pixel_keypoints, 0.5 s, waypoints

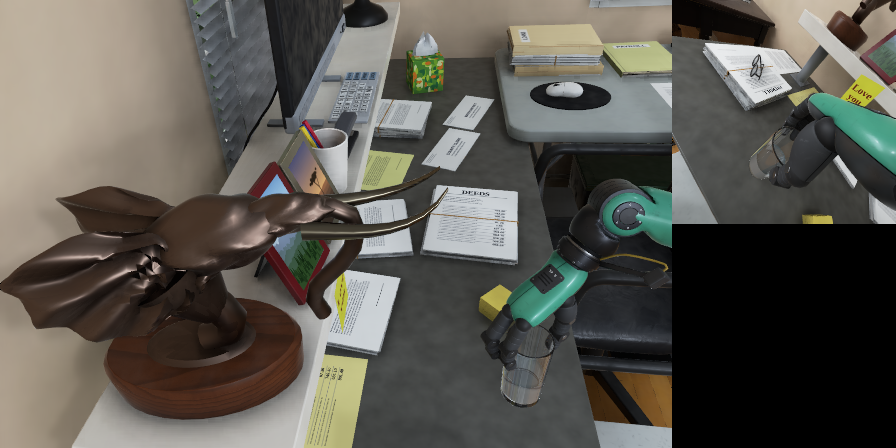R 315 204 860, 8 78 62, -94 26 -21, 65, tips 21 13 153, 30 98 154, 6 99 154. Camera 844, -8 -79 -61

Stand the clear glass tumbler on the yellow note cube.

R703577487711648486673668489t501518498i499488499m500494499
